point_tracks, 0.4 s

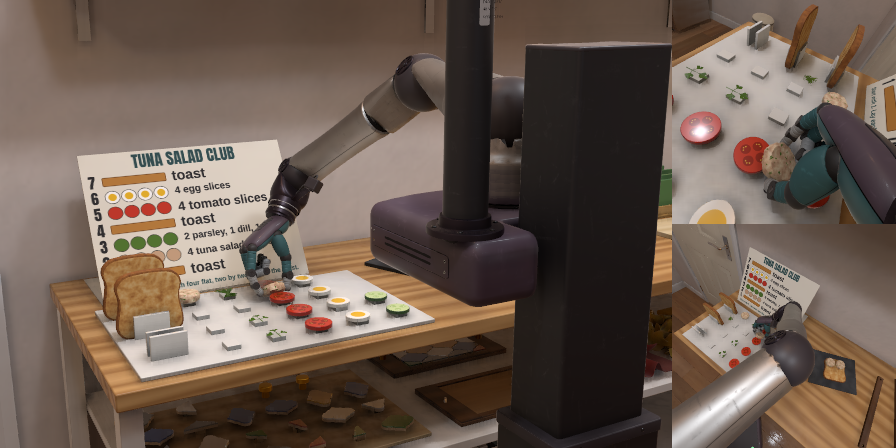R -121 118 1580, 21 98 -7, -84 14 -52, 26, tips 15 17 124, 15 73 125, 7 44 71, -10 40 63, -21 40 57. Base. Camera 529, -1 -97 -24
0: (257.8, 223.5, 1.588)
1: (281.3, 283.7, 1.592)
2: (259.6, 288.1, 1.568)
3: (0.015, 0.017, 0.124)
4: (0.015, 0.073, 0.125)
5: (0.007, 0.044, 0.071)
6: (-0.010, 0.040, 0.063)
7: (-0.021, 0.040, 0.057)
base: (0.000, 0.000, 0.000)

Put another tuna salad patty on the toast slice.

0: (267.7, 200.8, 1.589)
1: (285.7, 262.4, 1.589)
2: (270.7, 264.8, 1.575)
3: (0.016, 0.036, 0.120)
4: (0.017, 0.055, 0.121)
5: (0.007, 0.044, 0.066)
6: (-0.010, 0.040, 0.059)
7: (-0.021, 0.040, 0.054)
